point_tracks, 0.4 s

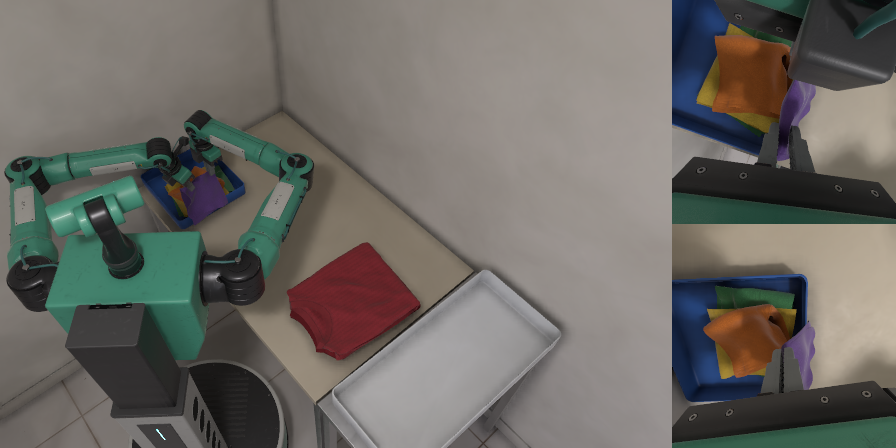R -431 -183 1905, 0 62 79, 74 53 -41, 2. L -494 -128 1859, 20 42 88, 79 46 -40, 14. Base. Camera 1543, 0 -61 -79
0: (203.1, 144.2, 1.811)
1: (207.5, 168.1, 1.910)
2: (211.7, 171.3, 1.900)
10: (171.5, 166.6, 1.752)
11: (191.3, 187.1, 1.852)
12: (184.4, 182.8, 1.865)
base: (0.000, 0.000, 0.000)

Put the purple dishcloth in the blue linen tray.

0: (200.7, 141.8, 1.829)
1: (205.3, 165.7, 1.928)
2: (209.2, 168.5, 1.919)
10: (169.2, 163.9, 1.769)
11: (188.3, 183.9, 1.870)
12: (182.8, 180.5, 1.881)
